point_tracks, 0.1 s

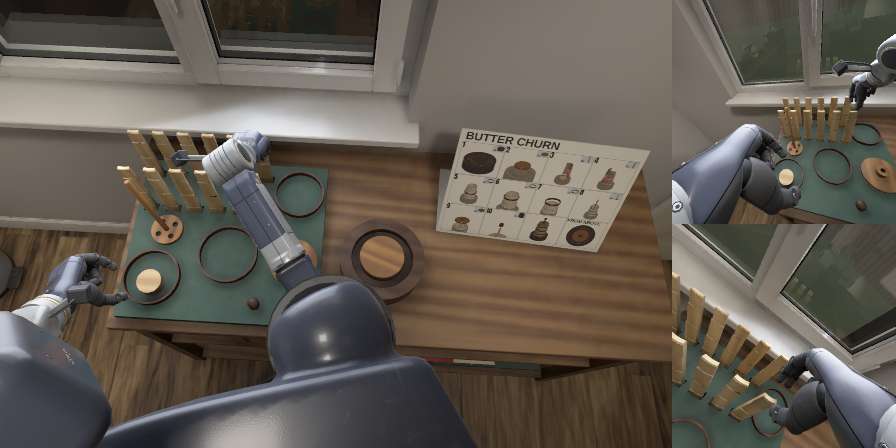R -195 -130 1069, 0 39 92, 6 -92 39, 31, tips 15 24 124, 24 70 125, 6 70 125, -10 40 66, -21 39 59. L -392 101 855, 37 17 91, 46 82 -34, 29, tips 15 -16 124, 15 -77 126, 6 -43 74, -10 -40 66, -21 -39 59. Base. Camera 1195, 0 -39 -92
0: (237.3, 134.2, 0.958)
1: (245.8, 174.4, 1.059)
2: (248.7, 154.4, 1.079)
3: (0.015, 0.024, 0.124)
4: (0.024, 0.070, 0.125)
5: (0.006, 0.070, 0.125)
6: (-0.010, 0.040, 0.066)
7: (-0.021, 0.039, 0.059)
10: (53.4, 274.9, 0.746)
11: (118.8, 291.9, 0.847)
12: (110.6, 268.3, 0.864)
13: (0.015, -0.016, 0.124)
14: (0.015, -0.077, 0.126)
15: (0.006, -0.043, 0.074)
16: (-0.010, -0.040, 0.066)
17: (-0.021, -0.039, 0.059)
base: (0.000, 0.000, 0.000)

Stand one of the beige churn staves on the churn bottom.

0: (238.5, 136.9, 0.967)
1: (246.8, 176.5, 1.068)
2: (249.7, 156.5, 1.088)
6: (-0.010, 0.041, 0.066)
10: (53.4, 274.8, 0.746)
11: (118.8, 292.0, 0.847)
12: (110.5, 268.2, 0.864)
15: (0.006, -0.043, 0.075)
17: (-0.021, -0.039, 0.060)
